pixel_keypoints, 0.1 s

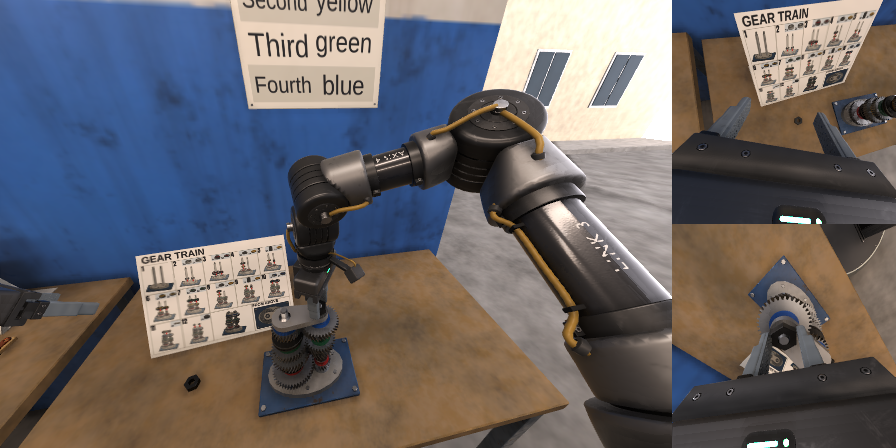R -38 179 494, 0 87 50, -31 47 -82, 35. L -493 146 412, 15 35 93, 97 11 -19, 88. Base. Head -11 30. Camera 1449, 0 -87 -50

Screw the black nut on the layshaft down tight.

R480557502480603512484639490 L131614501 B500500500
